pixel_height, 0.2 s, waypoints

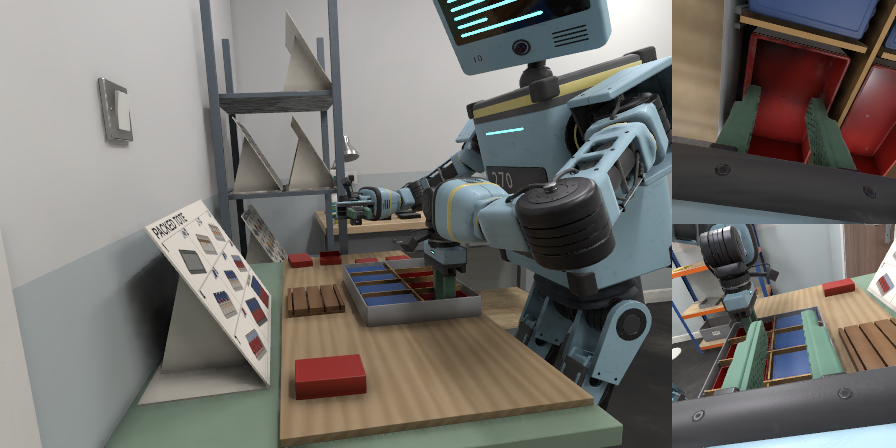R 63 151 1074, 13 0 -99, -99 0 -13, 31. L 216 306 800, 0 100 0, -13 0 99, 40. Base. Camera 344, -1 16 99, 100 5 0

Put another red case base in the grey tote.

R360213192501499501500 L443299037500500500490 B500500500
